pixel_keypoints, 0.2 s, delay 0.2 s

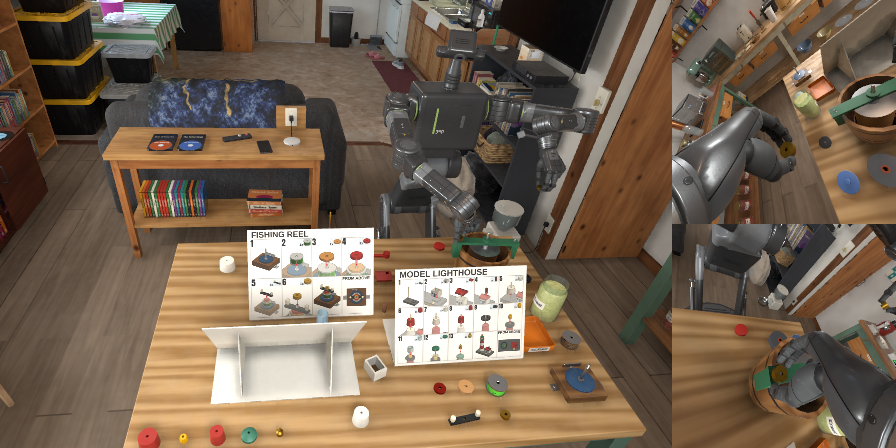R 440 44 1617, -4 80 60, 56 -48 68, 33, tips 15 23 125, 24 71 126, 7 71 125, -10 41 66, -21 39 60. L 746 -136 1648, -5 82 57, -20 -57 80, 19, tips 15 -28 124, 23 -63 125, 6 -62 125, -10 -43 56, -22 -42 51. Base. Camera 1161, 6 -81 -58

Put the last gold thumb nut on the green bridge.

R629475499621521500622511497t500499500m500500500r500500500l500500500 L713398500701440496705445504t501487496i499508497m500506498r500500500l501500500 B500500500
